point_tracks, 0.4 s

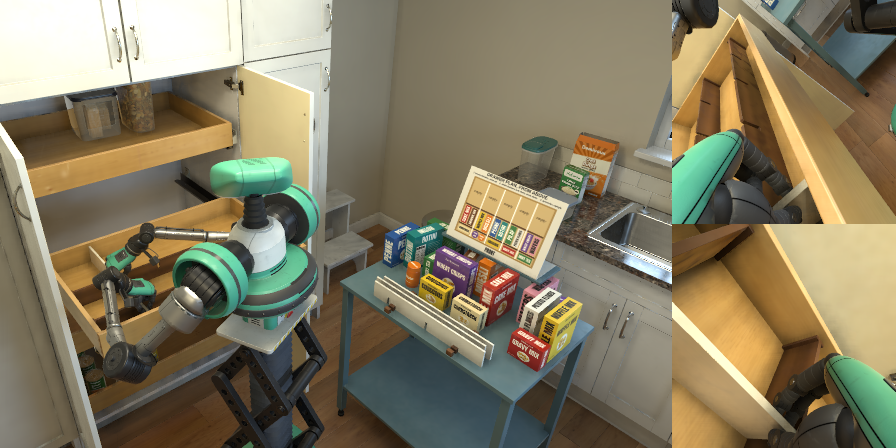R -771 201 1948, -27 66 70, -76 30 -57, 3, tips 14 38 124, 23 55 125, 6 56 125, -10 43 56, -22 42 51. L -633 281 1820, -17 74 65, -74 33 -58, 0, tips 15 -36 124, 18 -53 126, 6 -45 63, -10 -43 56, -22 -42 51. Base. Camera 2153, 4 -86 -50
0: (117.8, 258.9, 1.863)
1: (121.2, 278.3, 1.954)
2: (114.9, 280.6, 1.941)
3: (0.014, 0.038, 0.124)
4: (0.023, 0.055, 0.125)
5: (0.006, 0.056, 0.125)
6: (-0.010, 0.043, 0.056)
7: (-0.022, 0.042, 0.051)
10: (142.5, 283.2, 1.742)
11: (141.6, 308.8, 1.814)
12: (147.2, 306.2, 1.826)
13: (0.015, -0.036, 0.124)
14: (0.018, -0.053, 0.126)
15: (0.006, -0.045, 0.063)
16: (-0.010, -0.043, 0.056)
17: (-0.022, -0.042, 0.051)
base: (0.000, 0.000, 0.000)

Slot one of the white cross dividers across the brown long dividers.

0: (117.6, 259.4, 1.863)
1: (121.7, 278.7, 1.955)
2: (114.2, 281.4, 1.940)
3: (0.014, 0.035, 0.124)
4: (0.023, 0.058, 0.125)
5: (0.006, 0.058, 0.125)
6: (-0.010, 0.042, 0.056)
7: (-0.021, 0.042, 0.051)
10: (142.6, 283.5, 1.743)
11: (141.4, 309.1, 1.815)
12: (147.5, 306.4, 1.827)
13: (0.016, -0.033, 0.124)
14: (0.016, -0.056, 0.126)
15: (0.006, -0.044, 0.063)
16: (-0.010, -0.044, 0.055)
17: (-0.021, -0.042, 0.051)
